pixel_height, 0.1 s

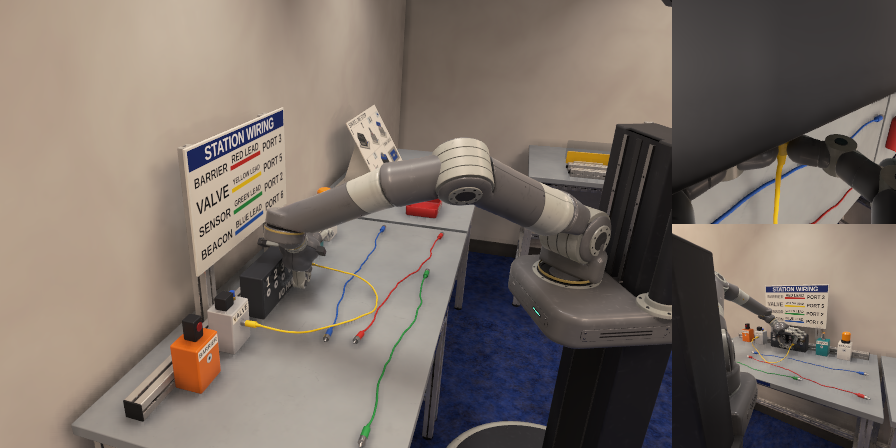R -64 639 1243, 15 69 71, 22 -72 66, 5, tips 0 -16 157, 30 95 176, 0 12 159, -30 95 177. Base. Camera 699, 0 39 92, 100 -1 0

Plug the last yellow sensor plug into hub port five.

R307262060500500500495t500514492i500500500m500478486r500500500 B500500500
